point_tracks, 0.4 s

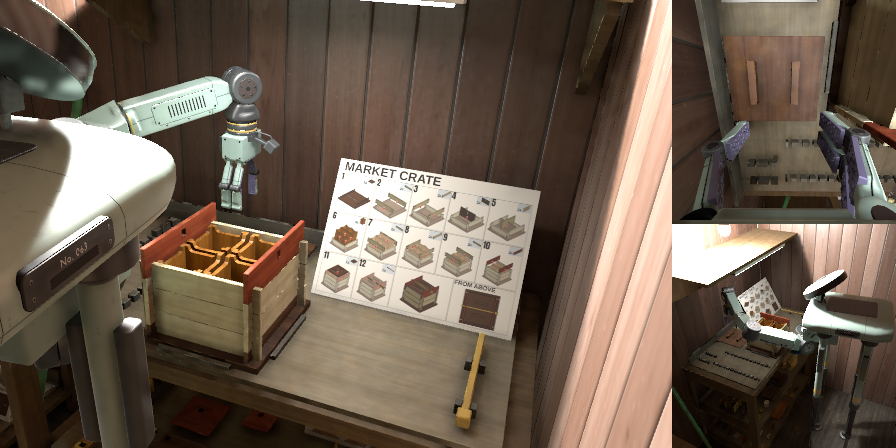R -209 -63 1289, -6 91 42, -34 38 -86, 85. Base. Camera 663, 6 -91 -41
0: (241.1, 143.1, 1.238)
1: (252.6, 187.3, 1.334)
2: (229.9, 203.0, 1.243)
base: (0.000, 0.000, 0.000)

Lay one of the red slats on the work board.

0: (206.0, 127.9, 1.196)
1: (217.5, 176.5, 1.280)
2: (198.0, 188.0, 1.211)
